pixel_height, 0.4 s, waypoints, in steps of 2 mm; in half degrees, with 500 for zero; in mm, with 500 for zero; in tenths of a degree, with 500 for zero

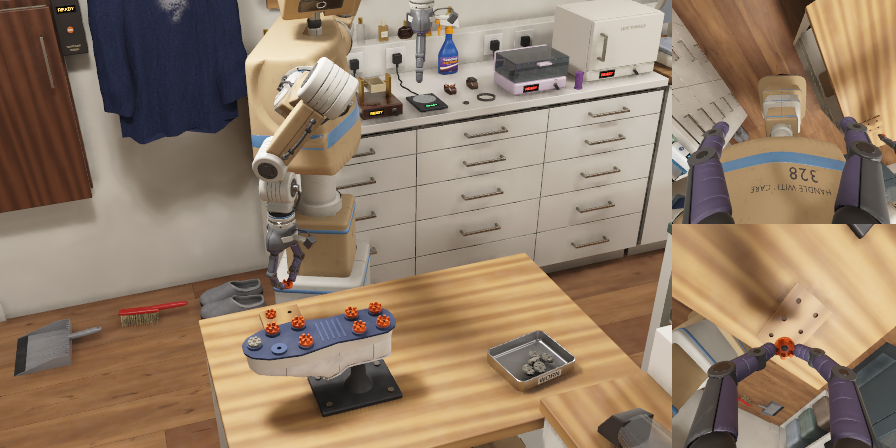R -150 951 1416, 0 100 0, -61 0 -79, 18, tips 0 -17 145, 0 18 146. L 185 611 1839, 0 100 0, -14 0 -99, 126, tips 0 75 146, 0 -74 147. Base. Camera 1880, -2 50 87, 100 4 0

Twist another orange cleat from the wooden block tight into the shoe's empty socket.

R283277509500490501485t500518492i500473488 L420066634500500500500 B500500500
